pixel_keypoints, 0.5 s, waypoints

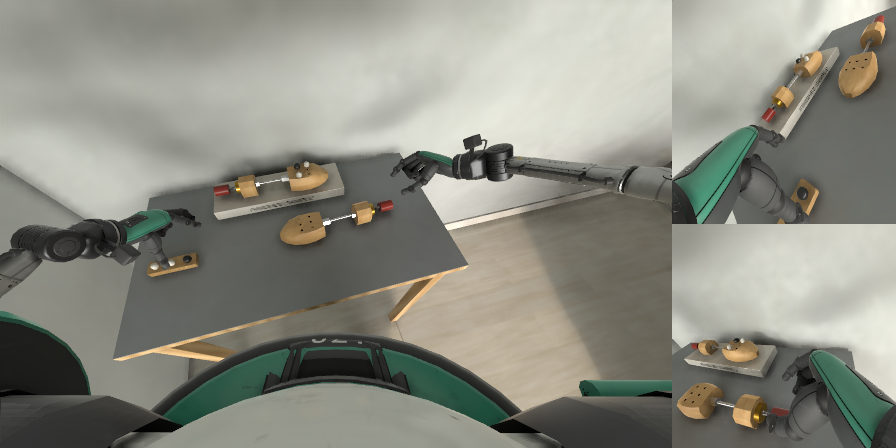R 174 -115 636, -72 54 44, -28 -80 53, 34, tips 15 13 124, 15 80 126, 6 44 74, -10 40 66, -21 39 59. L -377 45 567, 5 52 86, -28 83 -48, 96, tips 15 12 123, 24 -105 125, 7 -107 125, -10 -40 66, -21 -39 59. Base. Head 0 54. Camera 1391, 0 -55 -83

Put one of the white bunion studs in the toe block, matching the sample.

R603391500568447496558423503t500500500i501500500m500500499l500500500 L284501510306571506340511507t501500500i500499500m500500500r500500500l500500500 B500500500
